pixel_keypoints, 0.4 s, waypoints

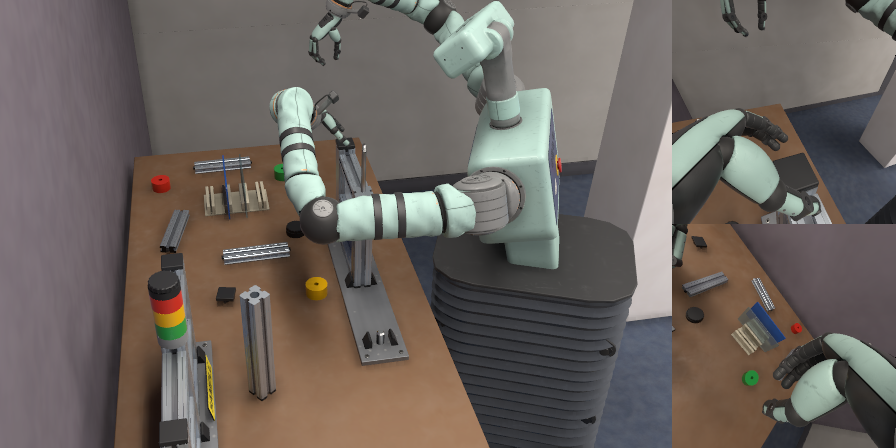R -17 -416 1911, 20 73 65, -95 31 -6, 22, tips 10 22 104, 18 57 105, 3 56 105. L 15 -204 1759, 68 55 48, 21 48 -85, 65, tips 13 -1 104, 18 -78 105, 3 -78 105. Base. Camera 1142, 0 -81 -58

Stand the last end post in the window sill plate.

R482187500499249500485255500t500500500i500500500m500500501 L453281436481362445469336448t501501500i500500500m500500500 B500500500
